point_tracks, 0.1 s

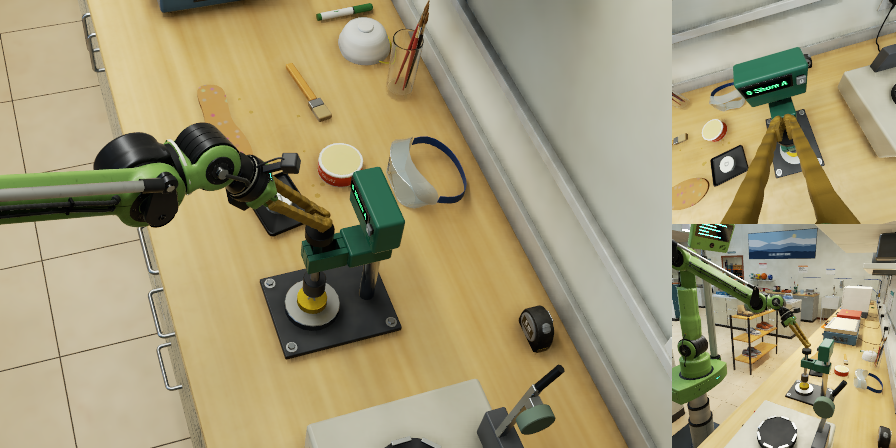R -25 -8 1522, 61 34 72, 23 79 -57, 0. Camera 1500, 8 -59 -80
0: (269.5, 190.6, 1.436)
1: (317.7, 213.0, 1.528)
2: (320.5, 222.9, 1.517)

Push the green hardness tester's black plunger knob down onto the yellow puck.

0: (268.9, 192.6, 1.439)
1: (317.0, 214.8, 1.531)
2: (319.9, 224.8, 1.520)
